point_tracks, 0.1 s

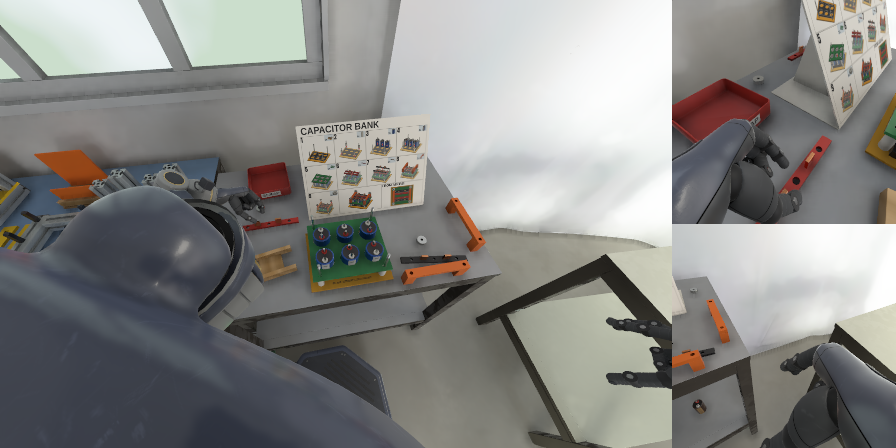R 499 221 394, -40 26 88, 63 -62 47, 94, tips 15 -9 124, 24 98 127, 6 102 125, -10 40 66, -21 39 59. L -254 -30 723, 51 69 50, -38 71 -59, 15, tips 15 -25 125, 15 -68 125, 7 -43 74, -10 -40 66, -22 -39 60. Base. Head 35 54. Camera 631, 0 -58 -81
0: (759.2, 370.0, 0.289)
1: (617.4, 379.3, 0.367)
2: (619.5, 322.0, 0.421)
3: (0.015, -0.009, 0.124)
4: (0.024, 0.098, 0.127)
5: (0.006, 0.102, 0.125)
6: (-0.010, 0.040, 0.066)
7: (-0.021, 0.039, 0.059)
10: (228.2, 184.7, 0.662)
11: (252.9, 217.6, 0.712)
12: (259.4, 210.1, 0.733)
13: (0.015, -0.025, 0.125)
14: (0.015, -0.068, 0.125)
15: (0.007, -0.043, 0.074)
16: (-0.010, -0.040, 0.066)
17: (-0.022, -0.039, 0.060)
base: (0.000, 0.000, 0.000)
head: (0.608, 0.946)

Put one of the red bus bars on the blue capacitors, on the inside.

4: (0.024, 0.102, 0.125)
5: (0.006, 0.103, 0.125)
7: (-0.022, 0.040, 0.059)
10: (232.8, 182.3, 0.663)
11: (253.6, 217.0, 0.714)
12: (261.3, 210.0, 0.733)
15: (0.007, -0.043, 0.073)
17: (-0.021, -0.039, 0.060)
head: (0.607, 0.946)
